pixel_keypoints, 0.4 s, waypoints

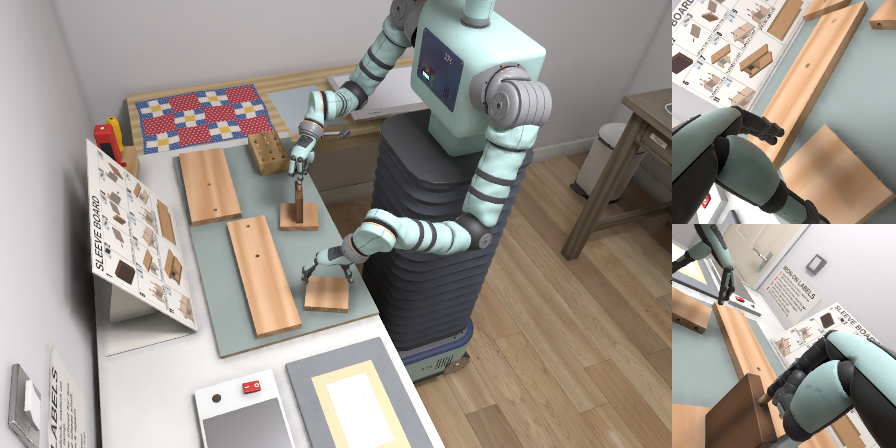R -93 -109 1330, -13 90 42, -46 31 -83, 0, tips 18 37 68, 15 40 104, 5 36 63. L -17 123 1190, -5 71 70, 100 7 1, 81, tips 13 11 103, 18 -89 104, 4 -89 106. Base. Camera 1867, 5 -71 -70

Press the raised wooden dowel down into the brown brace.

R468374507465440508461443508t501500500i500501500m500500500 L494525500514581500470577500t500500500i500500500m500500500 B500500500
